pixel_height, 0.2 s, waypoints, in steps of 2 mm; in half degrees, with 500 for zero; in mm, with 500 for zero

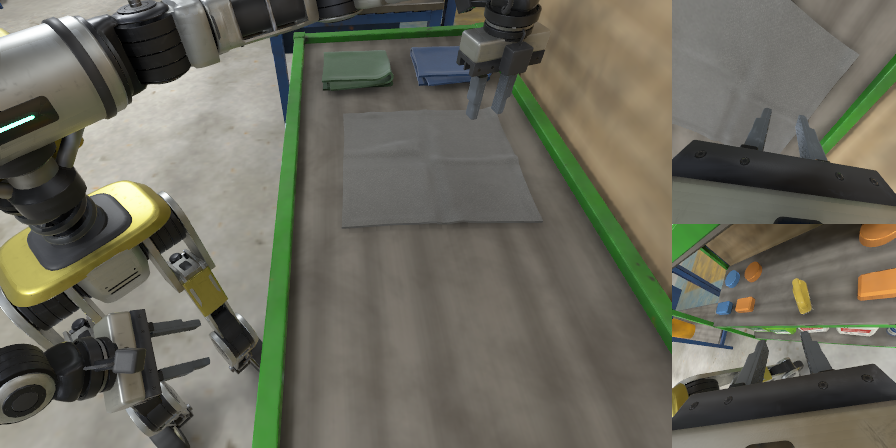R -229 536 243, 57 66 48, 34 34 -88, 46. L 226 357 554, 0 100 0, 96 0 28, 35. Camera 1449, -3 75 66, 100 4 0

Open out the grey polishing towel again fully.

R194343457 L490110540494503498488
